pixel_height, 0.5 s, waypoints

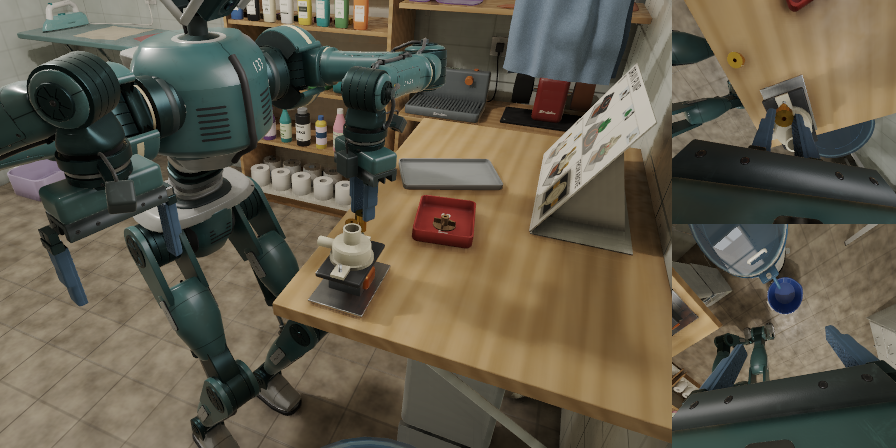R -244 346 446, 0 100 0, -65 0 -76, 110. L 45 428 713, 0 100 0, 55 0 -84, 24. Base. Camera 560, 0 54 84, 100 0 0

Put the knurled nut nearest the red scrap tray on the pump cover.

L361214120500483501491 B500500500
